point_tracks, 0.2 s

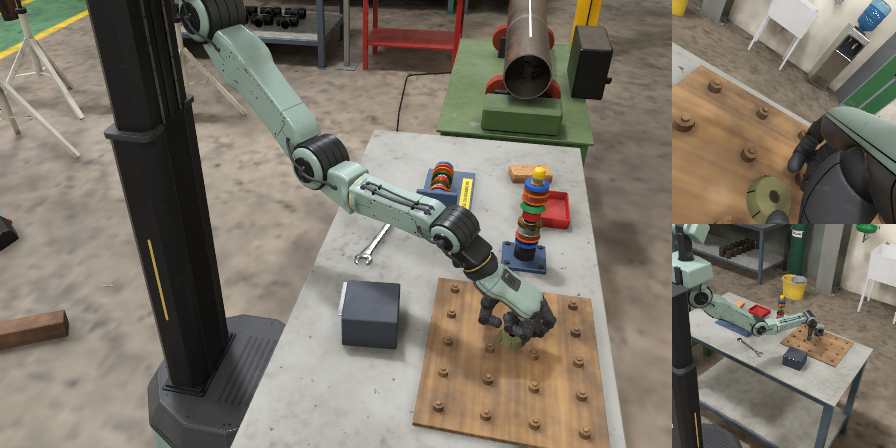R 349 213 1226, 6 82 56, 90 20 -38, 29, tips 22 23 129, 22 90 131, 8 53 90, -13 48 79. Base. Camera 894, -2 -83 -56
0: (518.5, 284.1, 1.158)
1: (499.6, 327.8, 1.235)
2: (524.6, 334.3, 1.216)
3: (0.022, 0.023, 0.129)
4: (0.022, 0.090, 0.131)
5: (0.008, 0.053, 0.090)
6: (-0.013, 0.048, 0.079)
base: (0.000, 0.000, 0.000)

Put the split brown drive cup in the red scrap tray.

0: (518.3, 290.2, 1.166)
1: (499.6, 333.3, 1.242)
2: (524.7, 339.8, 1.223)
4: (0.022, 0.089, 0.130)
5: (0.008, 0.053, 0.089)
